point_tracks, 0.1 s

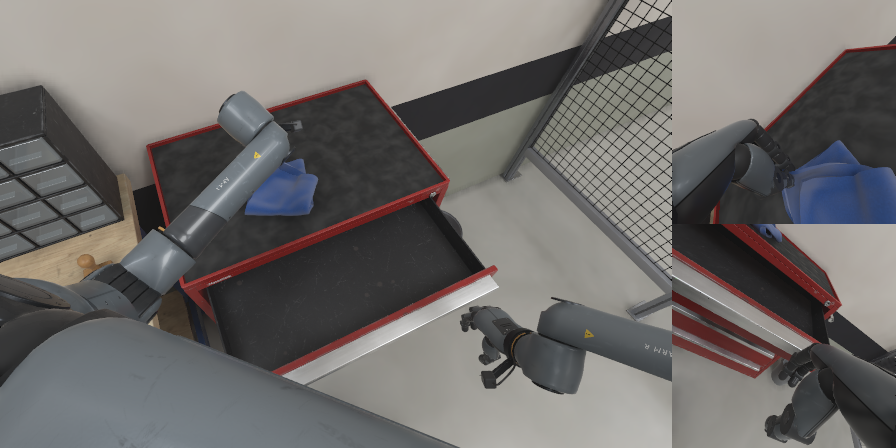R 298 249 744, 4 60 80, -19 -78 60, 51, tips 17 13 123, 27 81 125, 6 81 125, -16 82 121. L -171 -164 818, -1 54 84, 27 81 -52, 0, tips 16 -38 124, 24 -51 125, 6 -48 125, -13 -48 121. Camera 1663, 0 -54 -84
0: (494.1, 318.6, 0.649)
1: (483.1, 357.5, 0.723)
2: (468.8, 324.5, 0.766)
3: (0.017, 0.013, 0.123)
4: (0.027, 0.081, 0.125)
5: (0.006, 0.081, 0.125)
6: (-0.016, 0.082, 0.121)
10: (252.0, 110.9, 0.717)
11: (262.4, 155.5, 0.813)
12: (261.0, 149.5, 0.824)
13: (0.016, -0.038, 0.124)
14: (0.024, -0.051, 0.125)
15: (0.006, -0.048, 0.125)
16: (-0.013, -0.048, 0.121)

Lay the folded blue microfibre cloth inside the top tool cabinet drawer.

0: (494.1, 318.5, 0.649)
1: (482.8, 356.7, 0.724)
2: (469.0, 325.0, 0.765)
3: (0.017, 0.015, 0.123)
4: (0.027, 0.078, 0.125)
5: (0.006, 0.078, 0.125)
6: (-0.016, 0.079, 0.121)
10: (252.5, 110.6, 0.717)
11: (262.8, 155.2, 0.813)
12: (261.4, 149.2, 0.823)
13: (0.022, -0.076, 0.104)
14: (0.022, -0.028, 0.113)
15: (0.006, -0.037, 0.118)
